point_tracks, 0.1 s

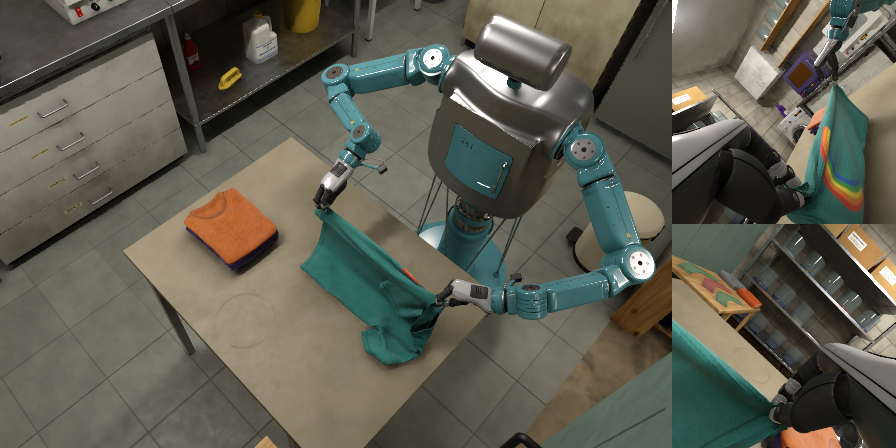R -28 -49 1515, -27 74 61, -64 33 -69, 0, tips 13 44 124, 18 56 124, 3 54 125. L 268 195 1354, -52 39 76, 82 47 32, 0, tips 15 -33 124, 21 -47 125, 3 -44 124. Base. Camera 1381, 2 -57 -82
0: (336.8, 171.8, 1.441)
1: (327.5, 204.5, 1.521)
2: (322.8, 206.7, 1.508)
3: (0.013, 0.044, 0.124)
4: (0.018, 0.056, 0.124)
5: (0.003, 0.054, 0.125)
10: (474.4, 285.3, 1.262)
11: (443.5, 301.4, 1.357)
12: (437.5, 298.1, 1.350)
13: (0.015, -0.033, 0.124)
14: (0.021, -0.047, 0.125)
15: (0.003, -0.044, 0.124)
base: (0.000, 0.000, 0.000)

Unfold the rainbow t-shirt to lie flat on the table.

0: (341.7, 172.8, 1.470)
1: (332.8, 204.6, 1.552)
2: (328.3, 206.9, 1.538)
3: (0.019, 0.075, 0.108)
4: (0.020, 0.038, 0.117)
5: (0.005, 0.043, 0.120)
10: (477.6, 284.8, 1.289)
11: (447.7, 300.0, 1.385)
12: (441.8, 296.3, 1.380)
13: (0.019, -0.062, 0.112)
14: (0.019, -0.027, 0.114)
15: (0.005, -0.036, 0.120)
